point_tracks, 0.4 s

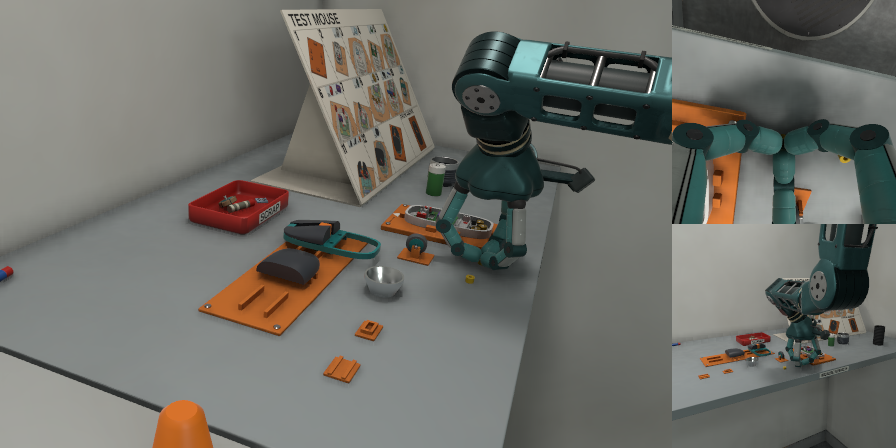R 180 47 732, -9 92 38, -64 23 -73, 4, tips 0 -11 136, 8 5 137, -9 5 137. Base. Camera 307, 8 -92 -38
0: (500.1, 168.1, 0.687)
1: (485.6, 258.4, 0.740)
2: (476.5, 263.9, 0.723)
3: (0.000, -0.011, 0.136)
4: (0.008, 0.005, 0.137)
5: (-0.009, 0.005, 0.137)
base: (0.000, 0.000, 0.000)

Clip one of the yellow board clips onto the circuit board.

0: (501.6, 162.4, 0.683)
1: (486.2, 254.0, 0.735)
2: (478.7, 258.5, 0.721)
3: (0.000, -0.008, 0.134)
4: (0.003, 0.002, 0.133)
5: (-0.004, 0.002, 0.133)
